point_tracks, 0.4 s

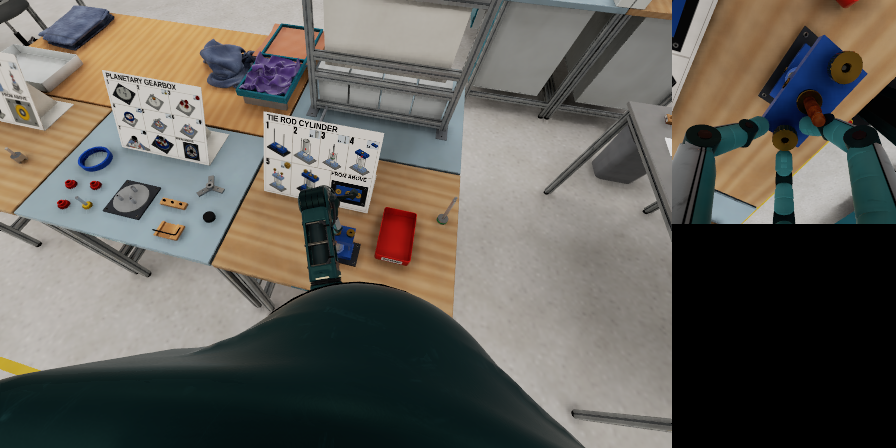R -37 5 871, 0 49 87, -15 86 -49, 36, tips 0 -26 152, 23 13 152, -23 13 152. Base. Camera 1720, 0 -50 -87
0: (321.6, 202.9, 0.767)
1: (324.6, 216.8, 0.885)
2: (321.5, 232.6, 0.857)
3: (0.000, -0.026, 0.152)
4: (0.023, 0.013, 0.152)
5: (-0.023, 0.013, 0.152)
base: (0.000, 0.000, 0.000)

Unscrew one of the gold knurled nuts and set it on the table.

0: (321.7, 203.4, 0.767)
1: (327.7, 217.4, 0.885)
2: (318.6, 233.1, 0.858)
3: (0.000, -0.029, 0.152)
4: (0.026, 0.015, 0.153)
5: (-0.025, 0.014, 0.153)
